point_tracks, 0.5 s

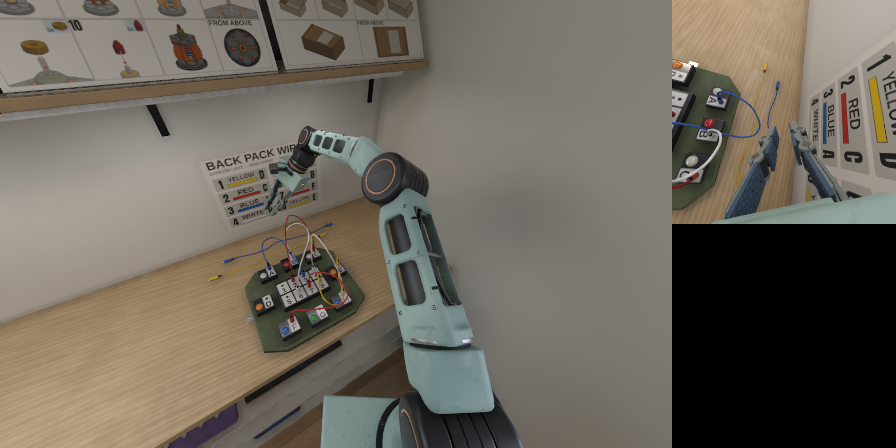R -229 -58 793, -57 66 49, -71 -70 11, 21. Head 2 42. Camera 683, 0 -74 -67
0: (286.3, 181.3, 0.735)
1: (274.4, 210.7, 0.791)
2: (266.5, 202.7, 0.795)
head: (0.041, 0.733)

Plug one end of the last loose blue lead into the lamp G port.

0: (272.1, 202.0, 0.781)
1: (254.3, 228.6, 0.810)
2: (251.5, 220.5, 0.832)
head: (0.041, 0.731)
